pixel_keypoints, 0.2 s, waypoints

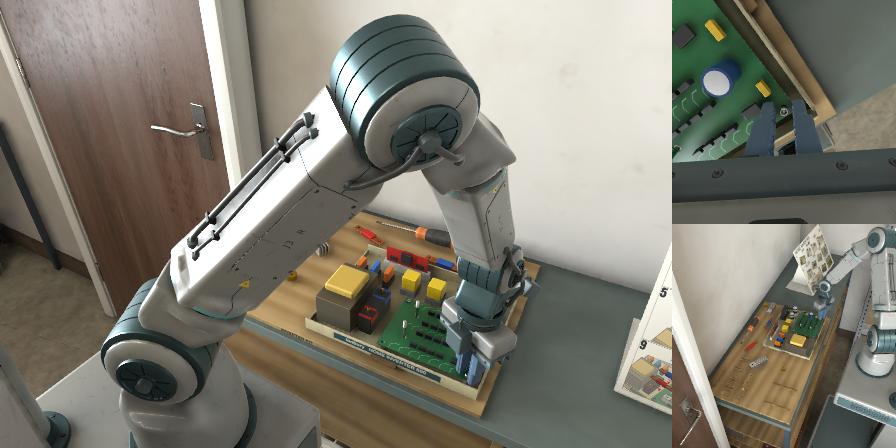R 211 234 806, 3 82 58, 49 49 -72, 16. Base. Camera 702, -2 -82 -57

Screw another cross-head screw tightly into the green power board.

R641637499626711492635724507 B500500500
